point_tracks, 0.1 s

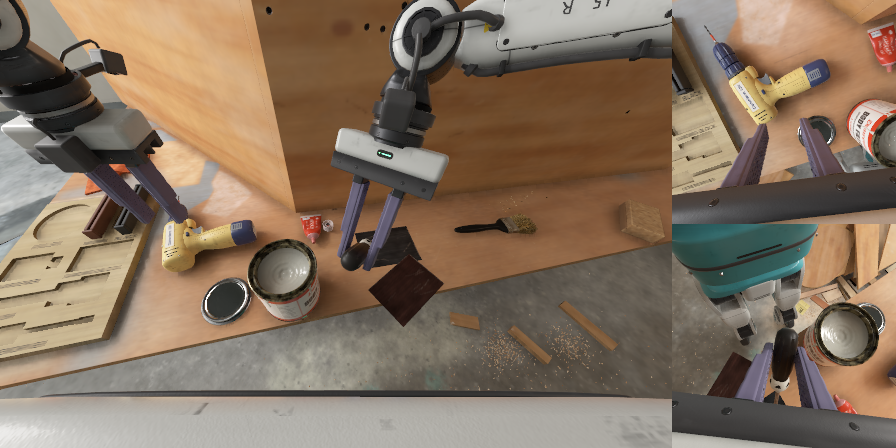R 32 46 339, -22 87 44, -87 -39 32, 32. L -295 -17 380, 0 62 78, 100 0 0, 46. Base. Head 0 52. Camera 1365, 0 -62 -78
0: (381.1, 177.3, 0.286)
1: (371.9, 260.8, 0.331)
2: (341.2, 246.1, 0.347)
10: (103.6, 151.4, 0.286)
11: (180.2, 213.1, 0.380)
12: (141.5, 213.1, 0.380)
base: (0.000, 0.000, 0.000)
head: (0.000, 0.901)

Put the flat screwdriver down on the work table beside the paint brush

0: (386.6, 191.4, 0.313)
1: (367.3, 260.6, 0.367)
2: (356.3, 254.7, 0.374)
10: (103.5, 151.7, 0.286)
11: (180.1, 213.3, 0.380)
12: (141.4, 213.3, 0.380)
